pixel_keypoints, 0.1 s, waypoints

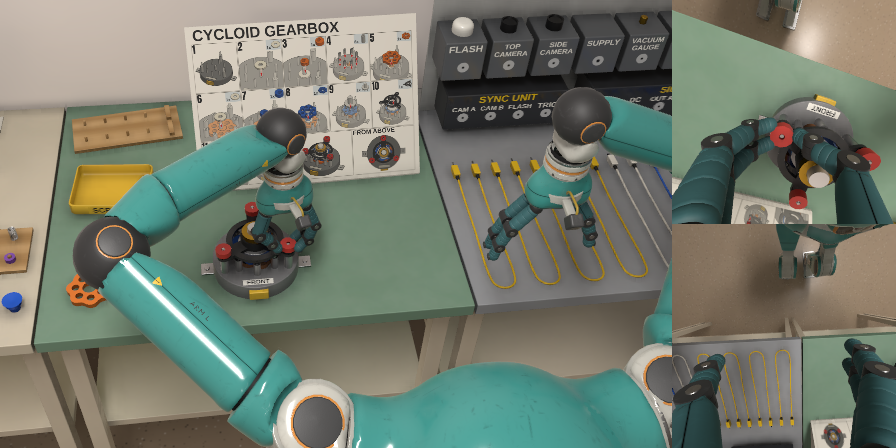R 300 27 1205, -4 69 72, -99 7 -12, 126, tips 0 -75 146, 12 74 147, -12 74 147. L -80 30 1343, -1 68 73, -92 28 -27, 16, tips 0 17 145, 12 -16 146, -12 -17 146. Base. Camera 1081, 4 -69 -72

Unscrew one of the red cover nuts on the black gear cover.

R722437500 L448446500444527502457523499t500496499i500503499m500503499 B500500500
